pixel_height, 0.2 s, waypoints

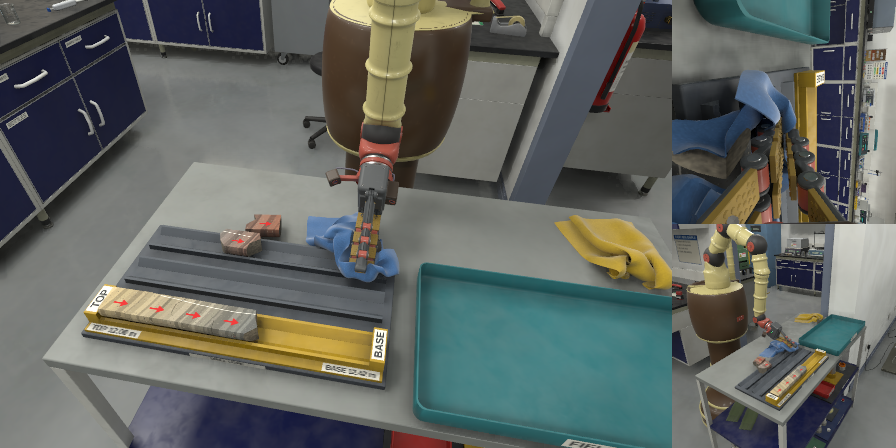R 59 534 490, -16 43 -89, -8 -90 -42, 2. Base. Camera 583, 2 67 74, 100 -3 0

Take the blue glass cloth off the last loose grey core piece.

R360267047497500501498 B500500500
